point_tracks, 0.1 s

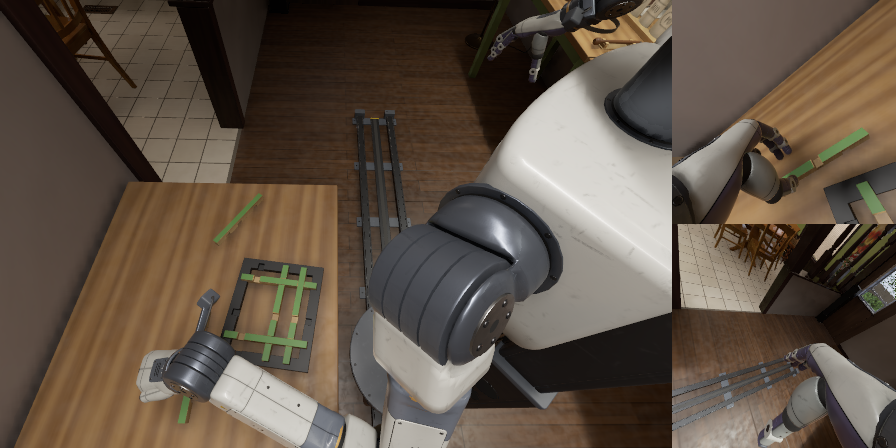R 443 -396 782, -3 51 86, -64 -67 38, 96, tips 15 -12 123, 21 106 124, 4 106 125, -13 107 122, -28 104 102. L -295 280 602, -3 51 86, 100 1 2, 30, tips 15 -25 124, 24 -69 125, 6 -69 125, -10 -40 66, -21 -39 60. Base. Camera 733, 3 -51 -86
0: (540.1, 12.8, 0.679)
1: (532.0, 76.4, 0.761)
2: (492.4, 54.3, 0.804)
3: (0.015, -0.012, 0.123)
4: (0.021, 0.106, 0.124)
5: (0.004, 0.106, 0.125)
6: (-0.013, 0.107, 0.122)
7: (-0.028, 0.104, 0.102)
10: (152.5, 359.6, 0.500)
11: (194.9, 368.2, 0.603)
12: (168.9, 368.1, 0.602)
13: (0.015, -0.025, 0.124)
14: (0.024, -0.069, 0.125)
15: (0.006, -0.069, 0.125)
16: (-0.010, -0.040, 0.066)
17: (-0.021, -0.039, 0.060)
base: (0.000, 0.000, 0.000)

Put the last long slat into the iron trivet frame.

0: (540.0, 12.8, 0.679)
1: (531.9, 76.4, 0.760)
2: (492.3, 54.3, 0.804)
10: (153.7, 359.9, 0.504)
11: (195.6, 368.5, 0.608)
12: (169.9, 368.4, 0.607)
